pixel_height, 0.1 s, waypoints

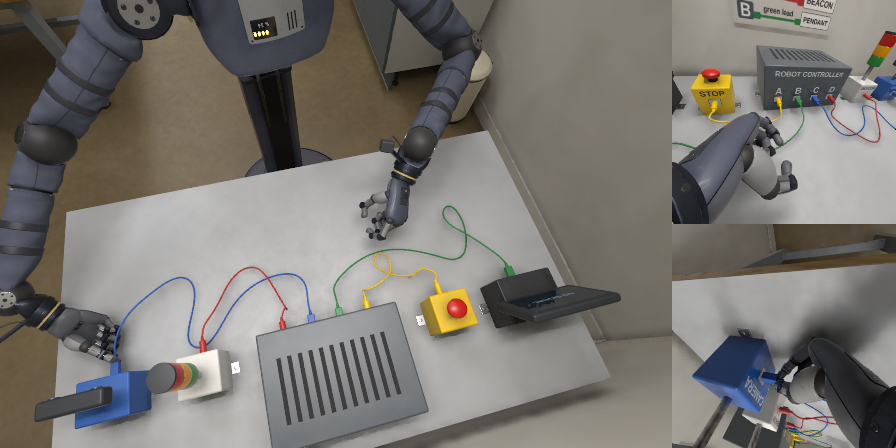R -455 781 11, 87 1 -50, -1 100 1, 0, tips 14 39 124, 16 56 126, 7 44 69, -10 41 61, -21 40 55. L 84 747 308, -67 72 -18, -26 0 97, 14, tips 17 -27 106, 17 -68 108, 6 -44 74, -10 -40 66, -21 -40 59. Base. Camera 826, 2 92 38, 100 -2 0

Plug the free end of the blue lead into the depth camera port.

R111362048499500500500t503515495i503485494m500500497r500500497l500500499 L363224078500500500499t500500500i500499500m500500500r500500501l500500500 B500500500
